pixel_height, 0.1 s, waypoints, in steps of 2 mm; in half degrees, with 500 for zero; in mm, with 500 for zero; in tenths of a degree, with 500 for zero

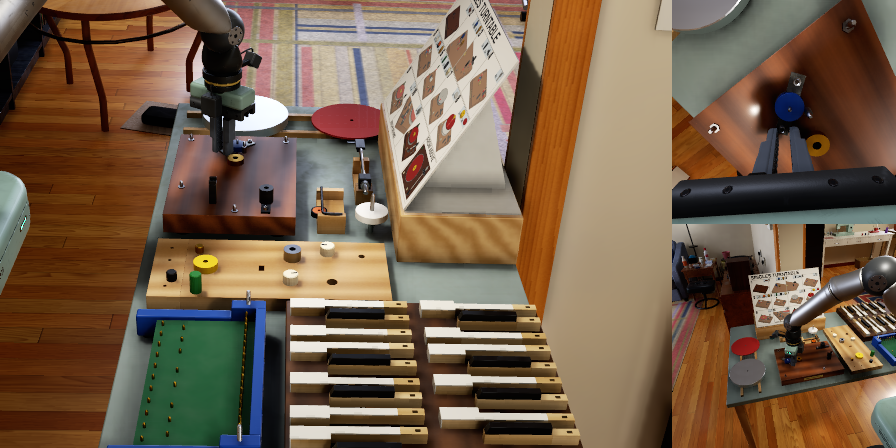R -168 848 1682, 0 100 0, 87 0 -49, 13. Base. Camera 1673, 2 51 86, 100 -5 0

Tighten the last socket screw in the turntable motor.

R224145412500441500500 B500500500
